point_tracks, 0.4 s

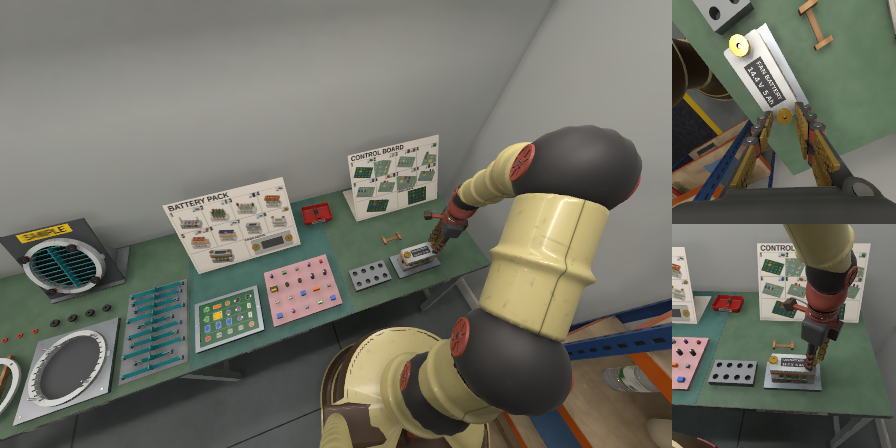R 377 77 924, 0 56 83, 17 -82 55, 36. Base. Camera 932, 0 -56 -83
0: (447.1, 225.9, 0.824)
1: (435.5, 249.9, 0.909)
2: (434.6, 237.0, 0.939)
base: (0.000, 0.000, 0.000)

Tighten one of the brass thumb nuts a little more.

0: (446.7, 226.5, 0.827)
1: (435.2, 250.3, 0.912)
2: (434.4, 237.5, 0.942)
